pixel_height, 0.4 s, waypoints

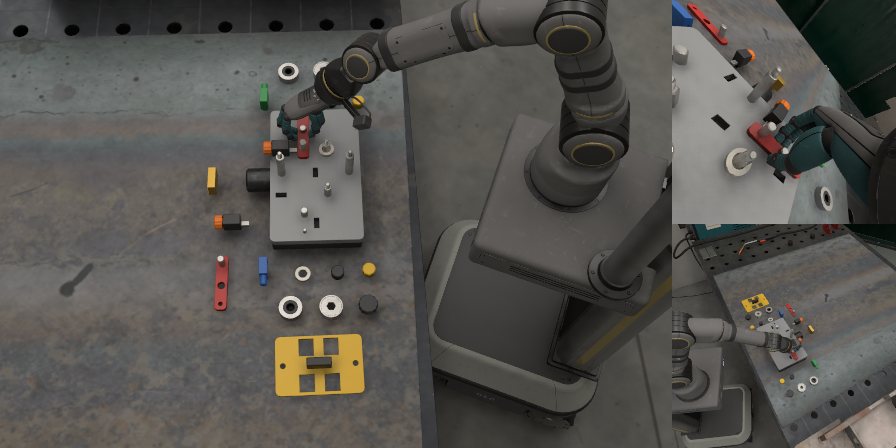R -48 1153 715, 1 100 0, -100 1 -4, 16, tips 13 25 104, 20 54 105, 5 54 105. Base. Camera 1215, 1 91 42, 100 -1 0

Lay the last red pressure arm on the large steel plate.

R302127076500501501485t501518494i499491497m499490496 B501500500
